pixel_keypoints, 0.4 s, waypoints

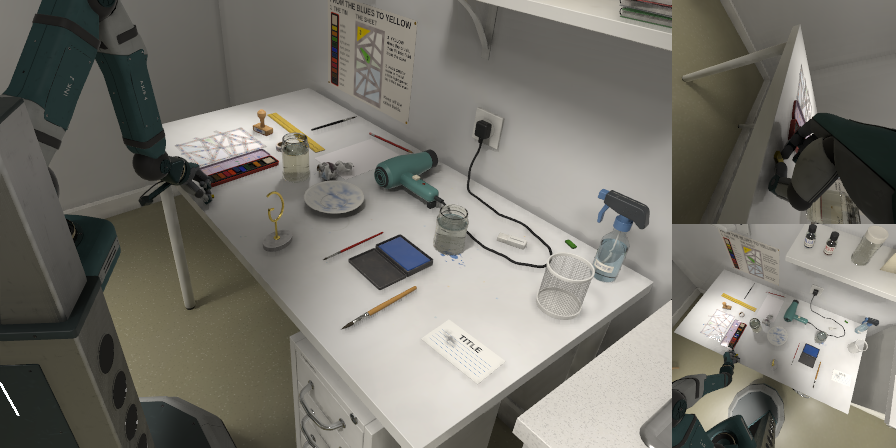R -311 -69 1329, 55 58 60, -21 -60 77, 2, tips 18 33 106, 19 57 108, 7 44 73. Base. Camera 717, 1 -81 -58

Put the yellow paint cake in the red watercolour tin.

R347406501376461501376457497t500503499i500495498m500500496 B500500500
